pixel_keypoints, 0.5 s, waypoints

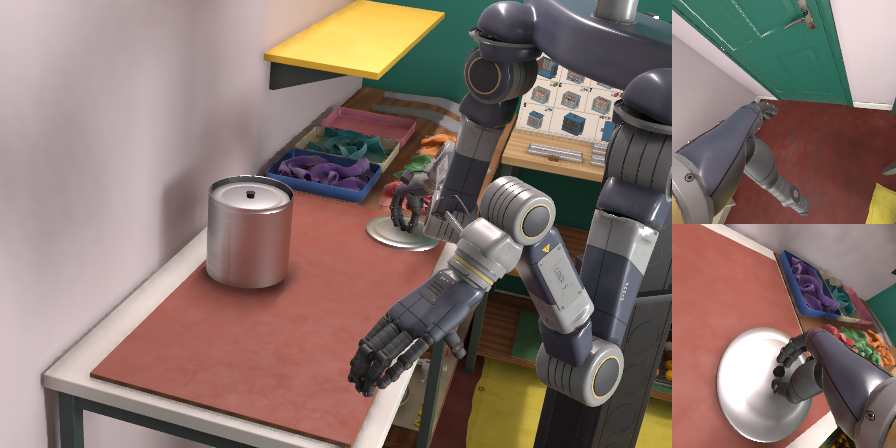R 165 0 2115, -10 90 42, -54 -40 74, 26, tips 15 26 124, 23 67 125, 6 67 125, -10 40 66, -22 39 59. L 90 180 1083, -9 90 42, 86 -14 49, 96, tips 15 29 113, 21 -123 113, 4 -123 114, -13 -124 111, -29 -119 91. Base. Camera 910, 9 -90 -42

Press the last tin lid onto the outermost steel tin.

R574430500571503503564495497t500506500i500491500m500491500r500500500l500500500 L584589499t499500500i500500500m500500500r500500500l500500499 B500500500
